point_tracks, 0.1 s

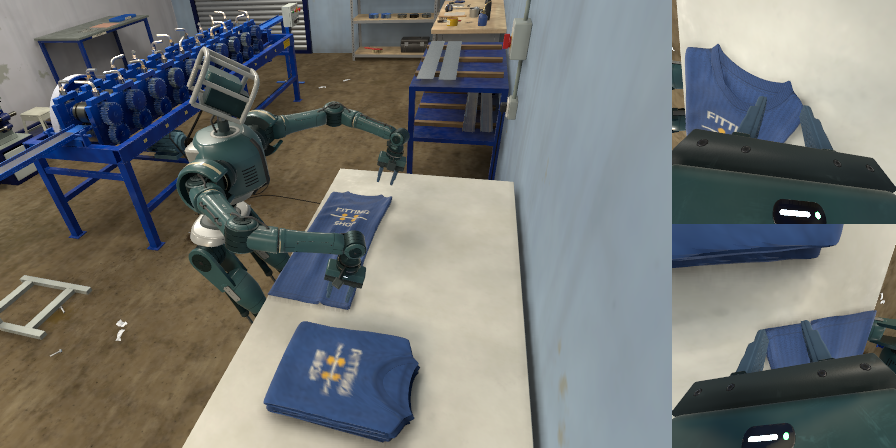R 7 214 1302, -20 76 62, -97 -24 -2, 47. L 209 -185 1842, -21 76 62, 97 24 3, 47. Base. Camera 1817, -7 -81 -58
0: (346.1, 266.5, 1.228)
1: (348.2, 297.1, 1.303)
2: (326.6, 291.8, 1.302)
10: (392.4, 155.3, 1.768)
11: (391.9, 181.3, 1.843)
12: (376.6, 177.4, 1.841)
base: (0.000, 0.000, 0.000)

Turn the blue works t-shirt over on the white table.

0: (344.1, 257.7, 1.221)
1: (349.5, 288.8, 1.296)
2: (326.2, 285.7, 1.292)
10: (387.5, 150.3, 1.750)
11: (389.4, 176.7, 1.825)
12: (373.0, 174.3, 1.821)
